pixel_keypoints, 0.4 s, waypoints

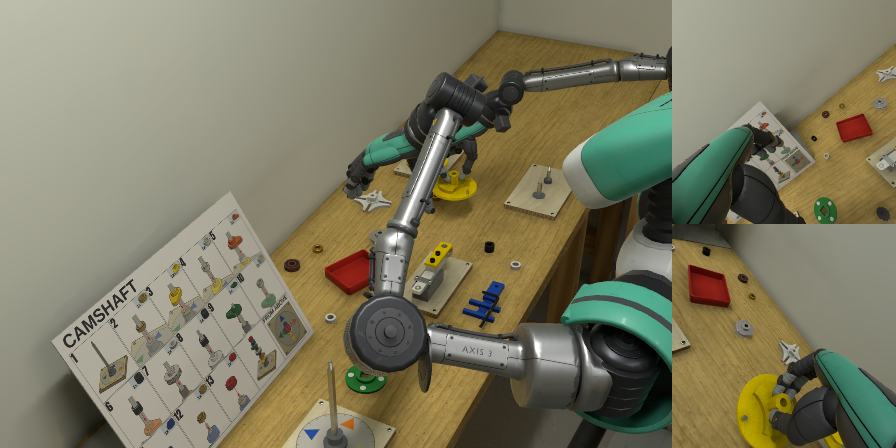R 246 -103 1801, 4 82 58, -99 -4 14, 14, tips 15 32 124, 24 61 125, 6 62 125, -10 42 56, -22 41 51. L 89 -43 1321, 5 82 57, 83 29 -47, 96, tips 15 12 123, 21 -106 124, 4 -106 125, -13 -107 122, -28 -104 102. Base. Camera 1059, -4 -82 -57

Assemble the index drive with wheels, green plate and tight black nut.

R637344503640421502630419503t503528488i497485494m500486493r500500500l500500500 L557353500 B500500500
